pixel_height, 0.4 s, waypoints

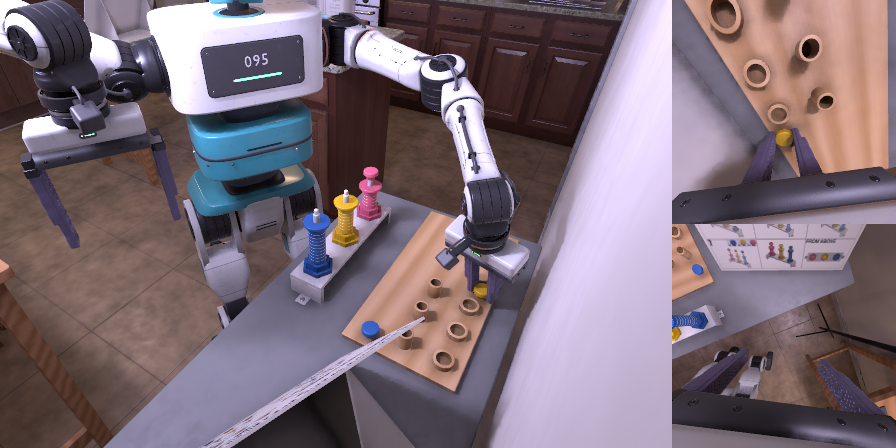R -308 379 478, 0 100 0, -89 0 -46, 128. L 281 598 547, 23 95 20, -67 0 74, 31. Base. Camera 626, 0 62 78, 100 0 0

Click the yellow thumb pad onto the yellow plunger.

R125222247 L482284042500500500469 B500500500
